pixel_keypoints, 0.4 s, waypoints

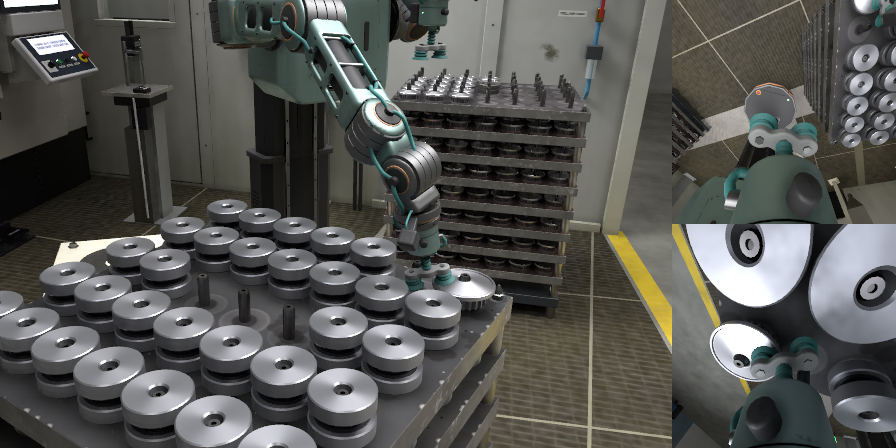R 147 91 971, 20 89 41, -98 17 10, 0. L 178 -314 1167, -2 93 38, -82 20 -53, 40. Camera 585, 2 -93 -38

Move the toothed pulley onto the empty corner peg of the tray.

R581490503597590504584592503 L597152501
